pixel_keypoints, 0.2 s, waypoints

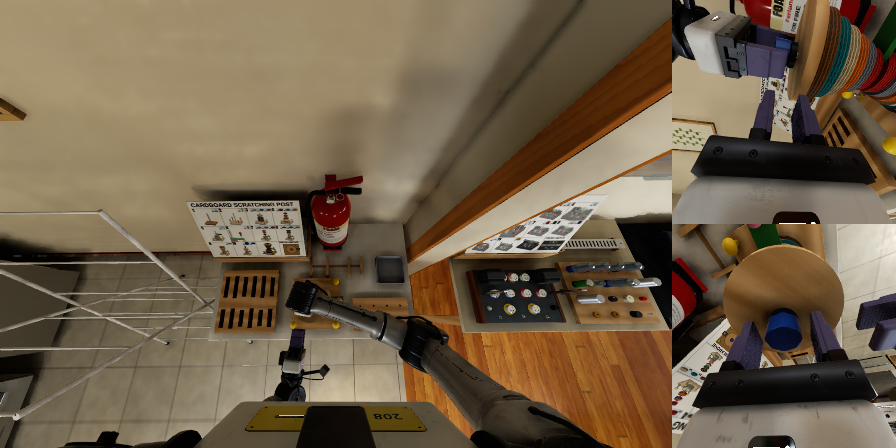R -90 261 766, 0 36 93, -18 92 -36, 60. L -124 362 742, 9 -93 36, 1 36 93, 24. Base. Head 0 69. Camera 1073, 0 -36 -93

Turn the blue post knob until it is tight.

R468610500475594500470631500 L456724500 B500500500
